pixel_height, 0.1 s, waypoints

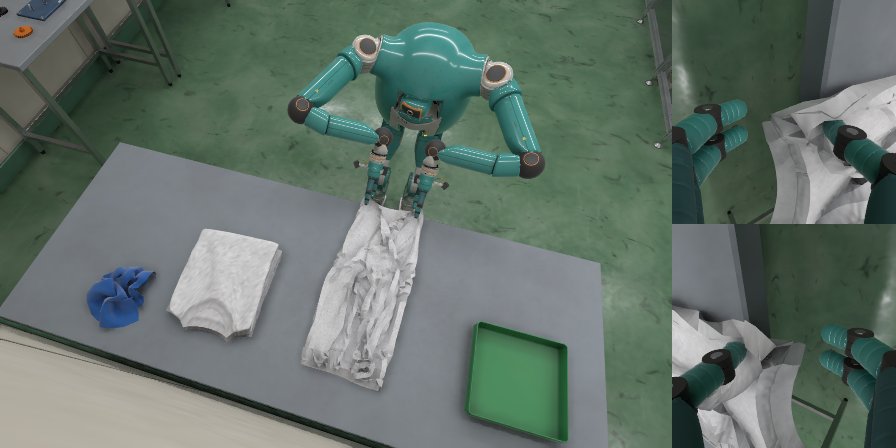R 134 1222 770, -16 82 -55, 23 57 78, 59, tips 0 -39 146, 12 37 147, -12 37 146. L 316 1223 716, -16 82 -55, -23 -57 -79, 60, tips 0 39 146, 12 -37 147, -12 -37 147. Base. Camera 1218, 1 88 47, 100 -1 0

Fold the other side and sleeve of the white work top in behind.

R367196000500500500494t500503500i500498500m500498500 L416209000501500500492t500494500i500504499m500505499 B501500500
